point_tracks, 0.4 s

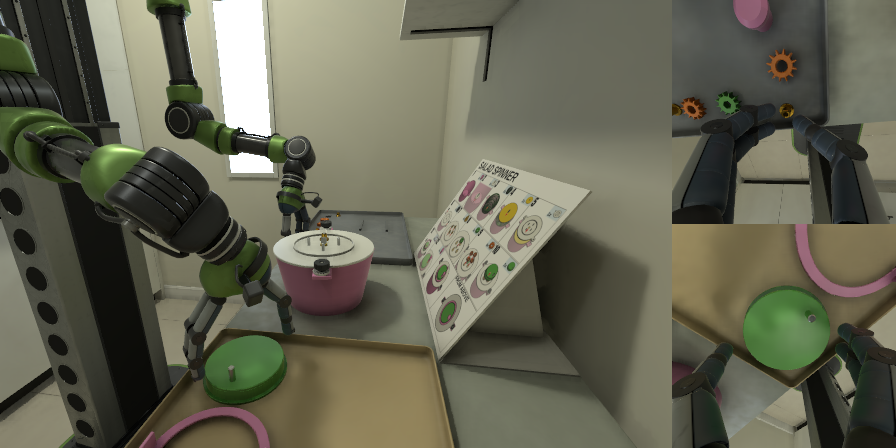R -128 168 433, 1 96 29, -81 18 -56, 116, tips 0 -67 145, 12 66 147, -12 66 147. L -111 41 865, 6 91 40, -41 39 -83, 19, tips 0 18 146, 12 -18 147, -12 -17 147. Base. Camera 336, -1 -96 -29
0: (235.5, 264.1, 0.398)
1: (287.5, 324.5, 0.471)
2: (193.2, 363.2, 0.395)
3: (0.000, -0.067, 0.145)
4: (0.012, 0.066, 0.147)
5: (-0.012, 0.066, 0.147)
10: (290.5, 197.2, 0.816)
11: (292.1, 240.5, 0.849)
12: (299.1, 234.6, 0.881)
13: (0.000, 0.018, 0.146)
14: (0.012, -0.018, 0.147)
15: (-0.012, -0.017, 0.147)
base: (0.000, 0.000, 0.000)

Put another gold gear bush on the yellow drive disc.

0: (235.4, 264.0, 0.398)
1: (287.4, 324.5, 0.471)
2: (193.2, 363.1, 0.395)
4: (0.012, 0.065, 0.147)
5: (-0.012, 0.065, 0.147)
10: (289.9, 204.1, 0.820)
11: (291.5, 247.0, 0.853)
12: (298.5, 240.8, 0.885)
13: (0.000, 0.019, 0.146)
